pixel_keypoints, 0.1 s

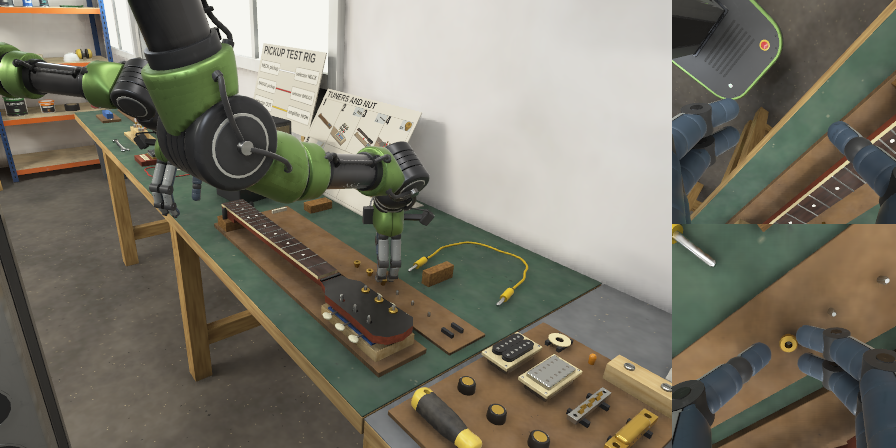R 93 90 932, -2 91 41, 9 41 -91, 19, tips 0 -18 146, 12 18 147, -12 17 147. L -300 -46 938, -1 91 42, 34 -39 86, 65, tips 0 42 145, 12 -41 147, -12 -41 147. Base. Camera 505, 2 -91 -42

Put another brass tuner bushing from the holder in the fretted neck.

R550486499545561503548577497i500500499m500500500 L340375500361452503333477498t500500500i500499500m500500500 B500500500
